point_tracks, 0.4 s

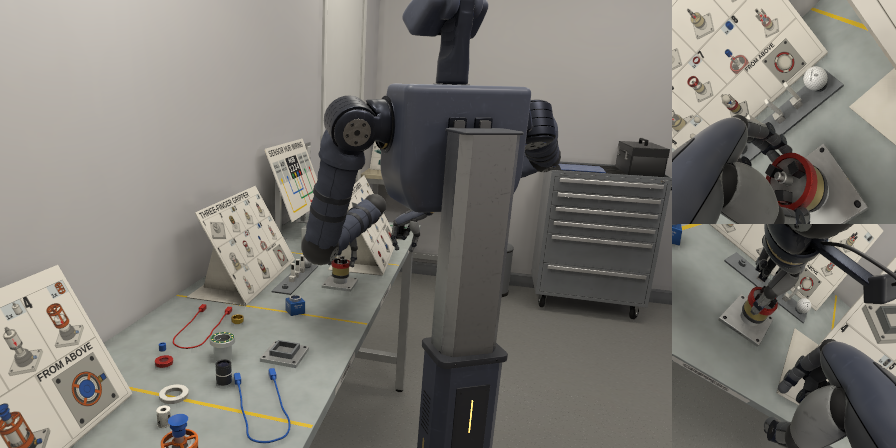R 217 74 1680, -3 96 27, -95 -11 29, 16, tips 15 25 124, 15 69 126, 7 43 74, -10 40 66, -21 39 60. L 16 119 1672, -3 96 26, 94 12 -32, 56, tips 15 -11 125, 24 -81 126, 6 -81 126, -10 -40 66, -21 -39 59. Base. Camera 632, 2 -96 -26
0: (405.4, 209.7, 1.648)
1: (408.6, 246.7, 1.675)
2: (397.4, 245.4, 1.685)
3: (0.015, 0.025, 0.124)
4: (0.015, 0.069, 0.126)
5: (0.007, 0.043, 0.074)
6: (-0.010, 0.040, 0.066)
7: (-0.021, 0.039, 0.060)
10: (341.2, 224.0, 1.641)
11: (351.2, 262.0, 1.660)
12: (328.8, 258.7, 1.684)
13: (0.015, -0.011, 0.125)
14: (0.024, -0.081, 0.126)
15: (0.006, -0.081, 0.126)
16: (-0.010, -0.040, 0.066)
17: (-0.021, -0.039, 0.059)
base: (0.000, 0.000, 0.000)

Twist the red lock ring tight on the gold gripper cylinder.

0: (405.3, 209.7, 1.648)
1: (408.5, 246.7, 1.675)
2: (397.4, 245.4, 1.685)
3: (0.015, 0.025, 0.125)
4: (0.015, 0.068, 0.125)
5: (0.007, 0.044, 0.074)
7: (-0.021, 0.039, 0.059)
10: (341.2, 224.0, 1.641)
11: (347.7, 262.3, 1.657)
12: (332.3, 258.4, 1.688)
13: (0.016, -0.028, 0.123)
14: (0.023, -0.073, 0.125)
15: (0.006, -0.072, 0.124)
16: (-0.010, -0.040, 0.063)
17: (-0.021, -0.039, 0.057)
